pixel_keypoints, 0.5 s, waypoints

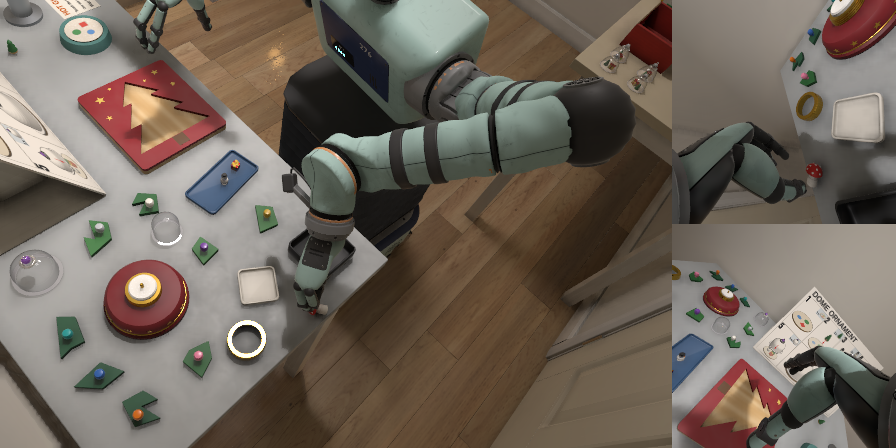R -240 -289 729, -20 48 85, -74 49 -45, 81, tips 13 -10 103, 18 89 104, 3 90 105. L -29 102 710, 8 55 83, 34 -80 49, 20, tips 13 -17 105, 13 -62 105, 5 -37 63. Base. Camera 725, 20 -49 -85

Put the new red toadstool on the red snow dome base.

R336122500 L462555511480594509477627512t500500500i500500500m500500500 B500500500
